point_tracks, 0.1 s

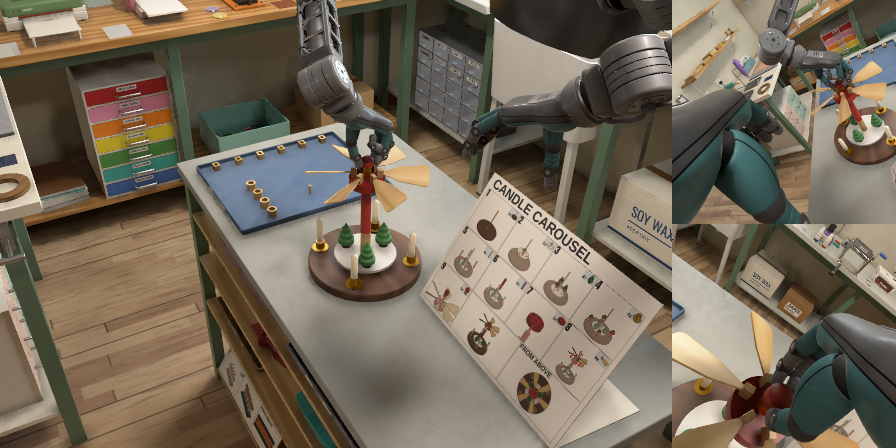R 62 -128 1356, 0 81 58, 87 -29 40, 21, tips 15 28 124, 24 64 125, 6 64 125, -11 42 56. L 253 -87 969, -13 74 66, 77 49 -40, 96, tips 15 12 123, 21 -106 124, 4 -106 125, -13 -107 122. Base. Camera 956, -1 -81 -58
0: (368.2, 103.3, 1.286)
1: (357.5, 161.1, 1.347)
2: (375.0, 156.0, 1.364)
3: (0.015, 0.028, 0.124)
4: (0.024, 0.064, 0.125)
5: (0.006, 0.064, 0.125)
6: (-0.011, 0.042, 0.056)
10: (540.6, 88.7, 0.890)
11: (549.1, 181.1, 0.946)
12: (477.6, 143.7, 0.992)
13: (0.015, 0.012, 0.123)
14: (0.021, -0.106, 0.124)
15: (0.004, -0.106, 0.125)
16: (-0.013, -0.107, 0.122)
base: (0.000, 0.000, 0.000)

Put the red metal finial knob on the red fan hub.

0: (367.9, 102.7, 1.286)
1: (360.0, 158.1, 1.355)
2: (373.2, 157.8, 1.356)
3: (0.016, 0.041, 0.121)
4: (0.023, 0.057, 0.123)
5: (0.006, 0.059, 0.123)
6: (-0.010, 0.042, 0.056)
10: (540.5, 88.5, 0.890)
11: (549.1, 180.9, 0.946)
12: (477.5, 143.6, 0.992)
